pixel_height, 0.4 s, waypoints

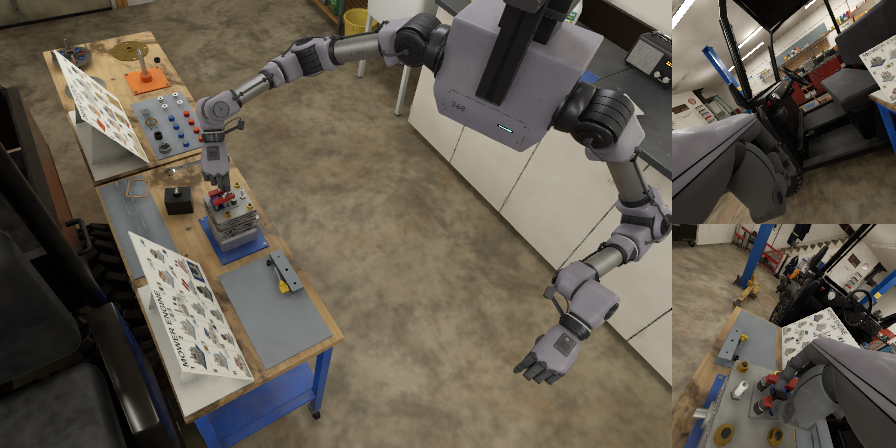R -240 1042 943, 2 100 -3, 17 -3 -98, 3, tips 15 34 124, 22 59 125, 5 44 66, -12 41 59, -27 38 53. L 502 977 381, -30 94 -18, 62 34 71, 0, tips 21 -44 80, 20 -47 125, 5 -44 74, -11 -40 66, -27 -37 60. Base. Camera 1256, 7 78 62, 100 -9 0

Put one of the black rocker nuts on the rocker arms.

R224180234500500500497t501505499i500494499m500501498r500501499l500501499 Lt500499500i500500500m500500500r500500500l500500500 B500500500
